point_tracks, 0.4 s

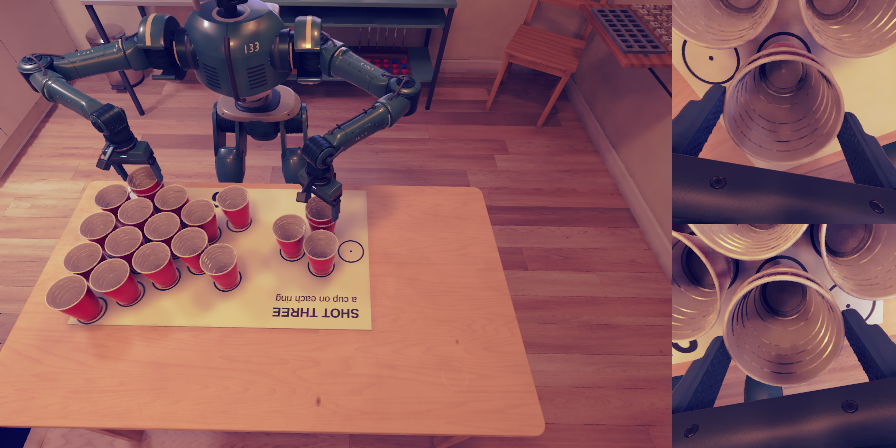R -564 -137 1111, -1 59 81, -100 -2 0, 90. L -40 -46 1048, 0 58 82, -75 -54 38, 90. Base. Camera 975, 1 -58 -81
0: (123.4, 145.1, 1.014)
1: (160.4, 176.3, 1.111)
2: (122.9, 175.7, 1.112)
10: (319.0, 176.9, 0.950)
11: (305.8, 196.2, 1.068)
12: (335.4, 217.0, 1.027)
base: (0.000, 0.000, 0.000)

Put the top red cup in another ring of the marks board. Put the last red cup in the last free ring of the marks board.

0: (118.6, 136.6, 0.993)
1: (156.6, 169.2, 1.090)
2: (118.6, 168.6, 1.090)
10: (319.0, 166.7, 0.920)
11: (305.5, 187.8, 1.039)
12: (335.8, 208.7, 0.998)
